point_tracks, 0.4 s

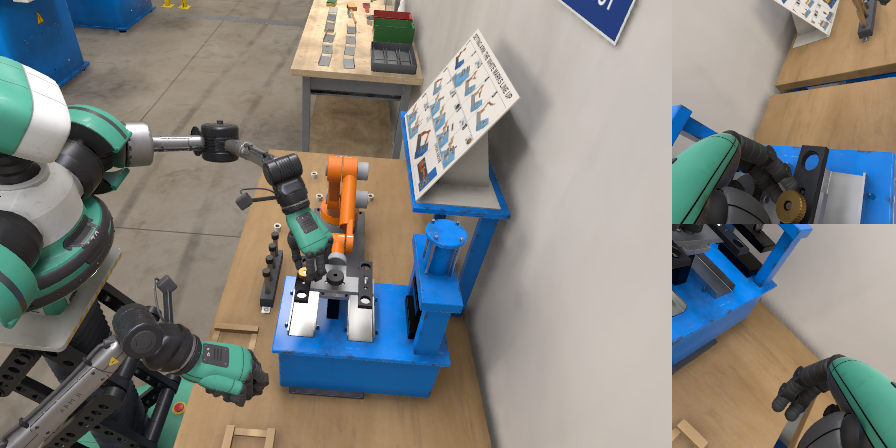R -168 270 738, -5 76 65, 99 -6 14, 37, tips 15 21 124, 24 73 125, 7 73 126, -10 40 66, -21 39 60. L -67 100 960, -6 76 64, -62 -53 57, 25, tips 15 -27 124, 24 -67 125, 6 -66 126, -10 -41 66, -21 -39 60. Base. Camera 1005, 6 -76 -64
0: (224.8, 344.9, 0.660)
1: (214.9, 389.4, 0.734)
2: (250.4, 385.6, 0.742)
3: (0.015, 0.021, 0.124)
4: (0.024, 0.073, 0.125)
5: (0.007, 0.073, 0.126)
6: (-0.010, 0.040, 0.066)
7: (-0.021, 0.039, 0.060)
10: (305.0, 227.4, 0.883)
11: (297.8, 263.7, 0.973)
12: (310.1, 276.3, 0.947)
13: (0.015, -0.027, 0.124)
14: (0.024, -0.067, 0.125)
15: (0.006, -0.066, 0.126)
16: (-0.010, -0.041, 0.066)
17: (-0.021, -0.039, 0.060)
base: (0.000, 0.000, 0.000)

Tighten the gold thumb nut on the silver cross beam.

0: (224.8, 344.7, 0.661)
1: (214.9, 389.2, 0.734)
2: (250.4, 385.4, 0.743)
3: (0.015, 0.020, 0.124)
5: (0.007, 0.074, 0.125)
7: (-0.021, 0.039, 0.059)
10: (305.2, 227.9, 0.884)
11: (300.7, 266.9, 0.968)
12: (307.2, 273.8, 0.954)
13: (0.017, -0.044, 0.119)
14: (0.022, -0.058, 0.123)
15: (0.006, -0.056, 0.122)
16: (-0.010, -0.041, 0.064)
17: (-0.021, -0.039, 0.058)
base: (0.000, 0.000, 0.001)
